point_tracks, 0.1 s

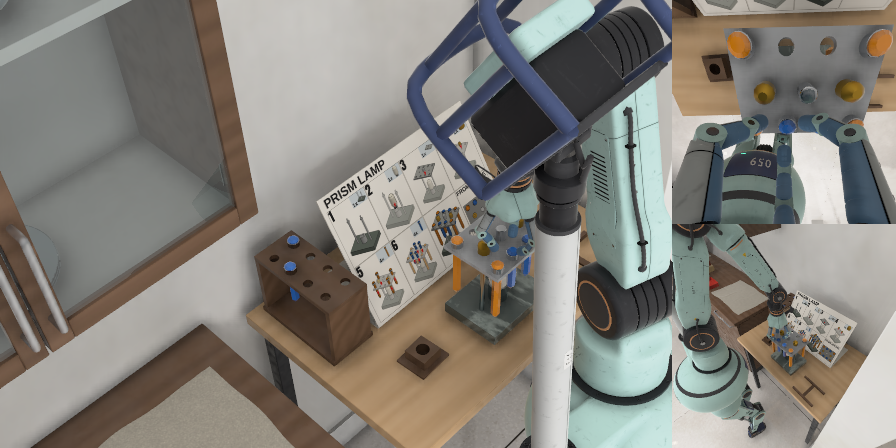R 321 33 1702, 8 71 70, 97 -21 9, 39, tips 0 -29 146, 23 14 146, -22 13 145. Base. Camera 2231, -9 -71 -70
0: (512.2, 193.4, 1.618)
1: (493.8, 244.3, 1.699)
2: (524.2, 237.7, 1.705)
3: (0.000, -0.029, 0.146)
4: (0.023, 0.014, 0.146)
5: (-0.022, 0.013, 0.145)
base: (0.000, 0.000, 0.000)

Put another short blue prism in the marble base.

0: (484.7, 186.9, 1.613)
1: (468.7, 238.2, 1.694)
2: (497.1, 232.0, 1.699)
3: (0.000, -0.026, 0.146)
4: (0.021, 0.012, 0.145)
5: (-0.021, 0.012, 0.146)
